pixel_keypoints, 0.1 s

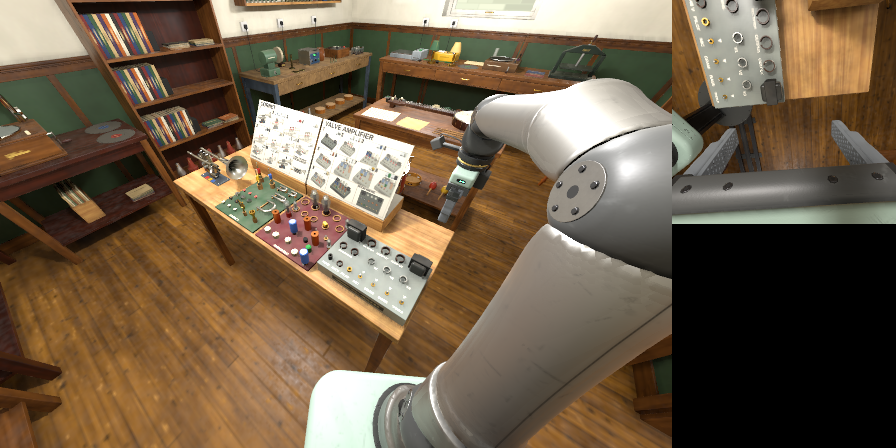R 306 -50 591, 0 69 72, 61 -57 55, 110. Head 5 46. Camera 718, 0 -70 -72

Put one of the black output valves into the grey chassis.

R633410501 E499500
